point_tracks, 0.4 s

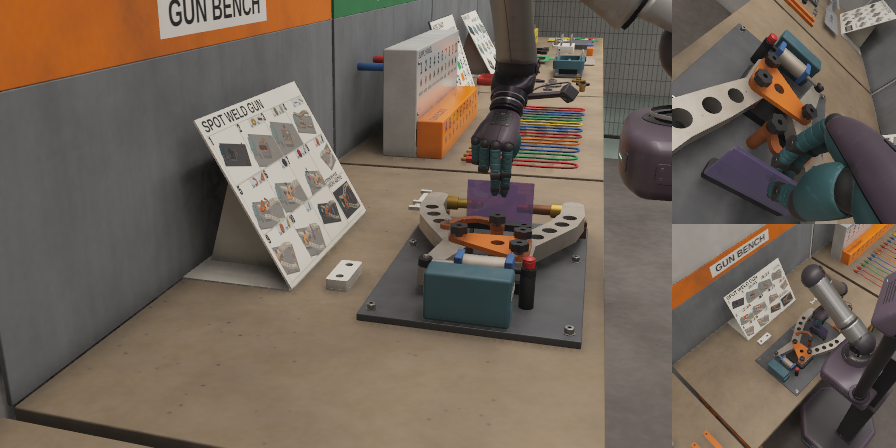R 289 -64 1361, -7 96 27, -38 23 -89, 0, tips 17 42 124, 25 54 125, 9 55 125, -10 43 56, -22 42 51. Base. Camera 487, -1 -95 -32
0: (507.1, 119.2, 1.328)
1: (499.4, 185.6, 1.370)
2: (497.2, 187.7, 1.352)
3: (0.017, 0.042, 0.124)
4: (0.025, 0.054, 0.125)
5: (0.009, 0.055, 0.125)
6: (-0.010, 0.043, 0.056)
7: (-0.022, 0.042, 0.051)
base: (0.000, 0.000, 0.000)

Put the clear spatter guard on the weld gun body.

0: (506.8, 122.1, 1.330)
1: (499.1, 188.3, 1.372)
2: (497.0, 190.5, 1.354)
3: (0.017, 0.073, 0.108)
4: (0.020, 0.039, 0.117)
5: (0.006, 0.042, 0.118)
6: (-0.011, 0.043, 0.056)
